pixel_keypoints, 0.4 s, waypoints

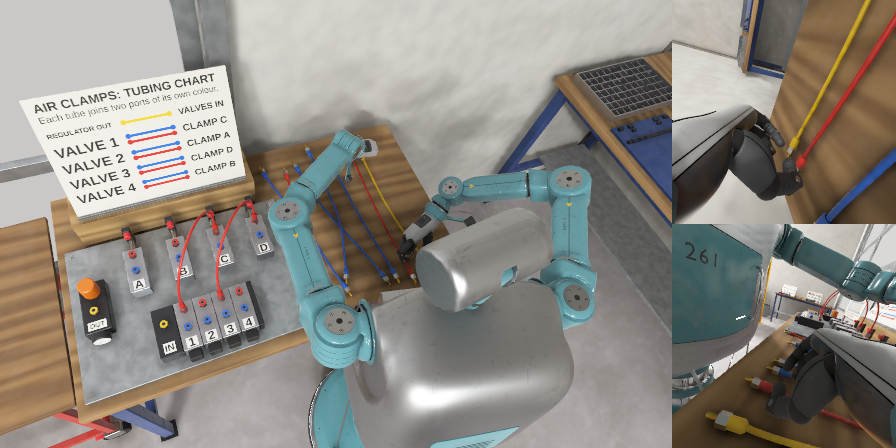R 208 104 1238, -13 89 44, -86 11 -50, 11, tips 18 29 106, 17 65 108, 6 43 74. L 62 -214 1396, -33 2 94, -91 27 -32, 12, tips 18 -28 106, 18 -66 107, 6 -43 74. Base. Camera 1125, 12 -49 -86

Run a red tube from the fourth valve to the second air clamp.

R573501488579553496566559500i500500500m500500500 L534386500515398501522394499t500500500i500500500m500500499 B500500500
